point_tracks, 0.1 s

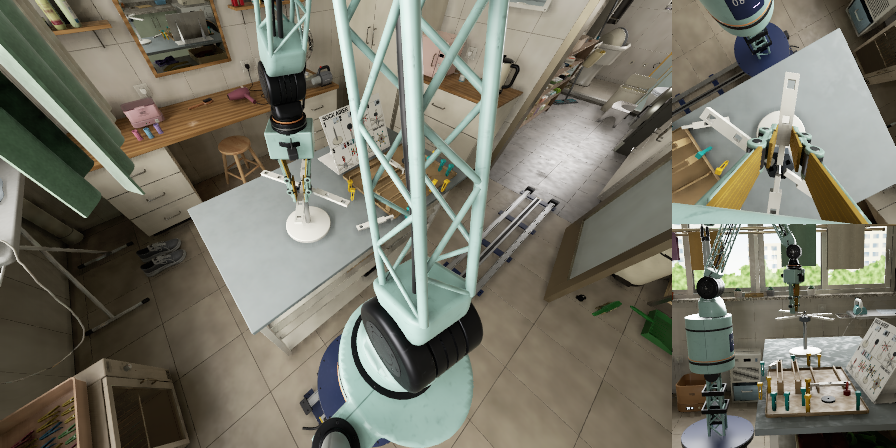R -121 -101 758, 0 64 77, -100 2 -2, 25. Base. Camera 1643, 0 -61 -79
0: (294.6, 163.2, 0.666)
1: (306.0, 193.0, 0.759)
2: (292.8, 193.2, 0.757)
base: (0.000, 0.000, 0.000)

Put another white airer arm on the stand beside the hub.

0: (295.1, 166.2, 0.674)
1: (302.8, 195.3, 0.767)
2: (296.8, 195.5, 0.766)
